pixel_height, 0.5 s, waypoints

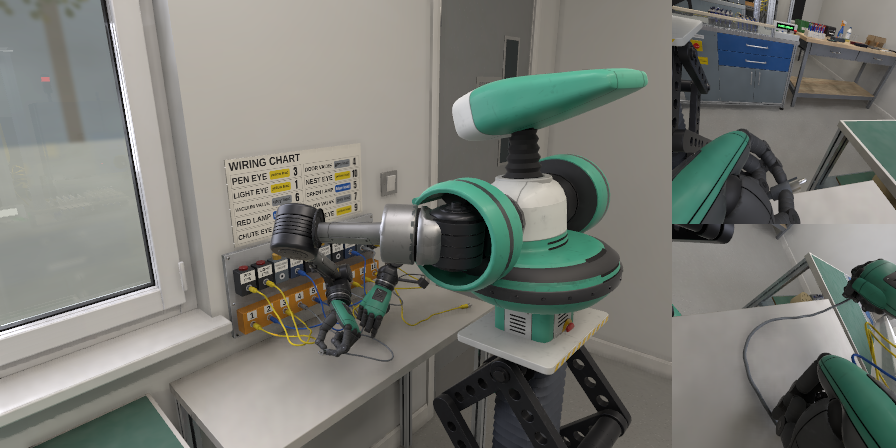R 78 639 1093, -24 97 11, -41 0 -91, 0, tips 21 44 80, 17 48 124, 6 44 74, -10 40 66, -22 38 60. L -50 548 850, -52 68 -52, -71 0 71, 2, tips 18 -34 106, 18 -57 108, 7 -45 63, -10 -43 56, -22 -42 51. Base. Camera 666, -1 27 96, 100 5 0

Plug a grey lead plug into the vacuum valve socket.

R371334023t501500500i500499500m500500500r500500500l500500500 L325354117500500500498t500497498i500504498m500500500r500500500l500500501 B500500500
